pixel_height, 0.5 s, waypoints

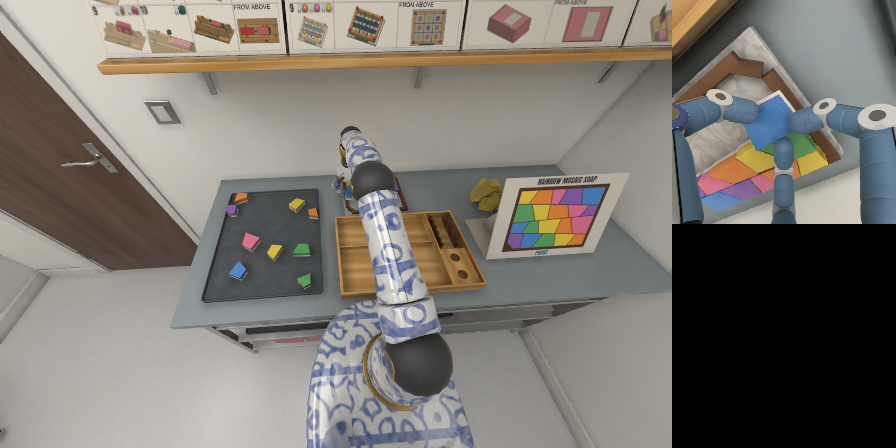R 48 666 675, 0 100 -1, -48 0 88, 27, tips 0 -31 132, 13 6 129, -18 10 132. Base. Camera 744, 0 79 61, 100 0 0

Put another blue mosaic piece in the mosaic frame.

R351190078501495500485t500505498i501501502m503494497 B500500500
